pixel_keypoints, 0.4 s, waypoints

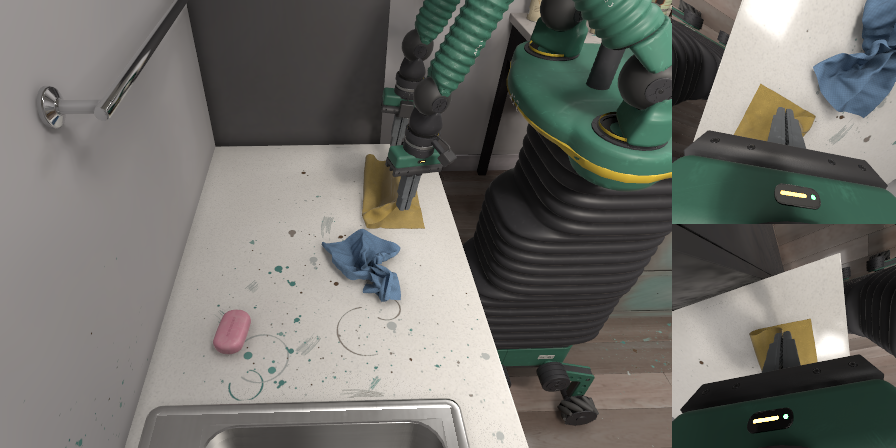R 158 -215 1236, -11 74 67, 99 10 5, 2. L 152 -47 1049, -11 74 66, -94 14 -31, 2. Base. Camera 1642, 0 -74 -67

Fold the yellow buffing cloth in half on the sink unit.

R583338519570397518575397517 L595425522579488521584487519 B500500500
